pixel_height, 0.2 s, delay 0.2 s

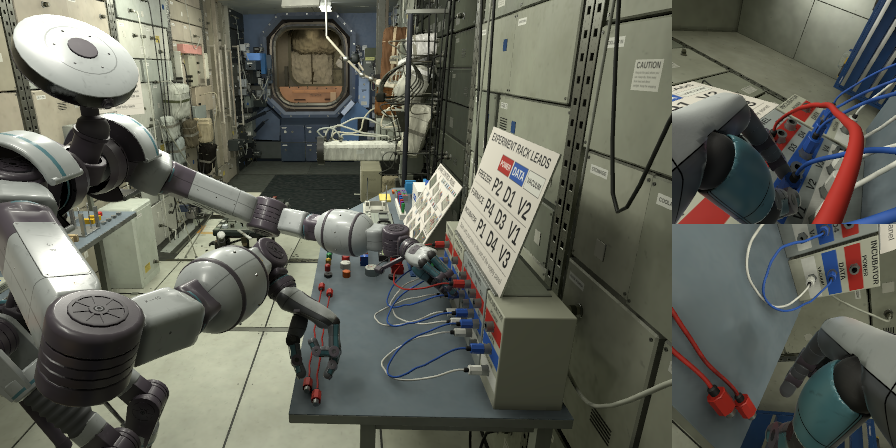R -48 582 800, -1 76 -65, 100 0 -1, 19, tips 21 31 153, 23 85 155, 9 55 93. L 289 542 1068, 62 56 -55, 4 68 74, 3, tips 23 -41 153, 25 -73 155, 8 -55 79. Base. Camera 653, 0 32 95, 100 1 0

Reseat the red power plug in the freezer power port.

R315369069500500500499t500500500i500500500m500500500 L452291108500499500497t502469488i505530487m500500500 B500500500
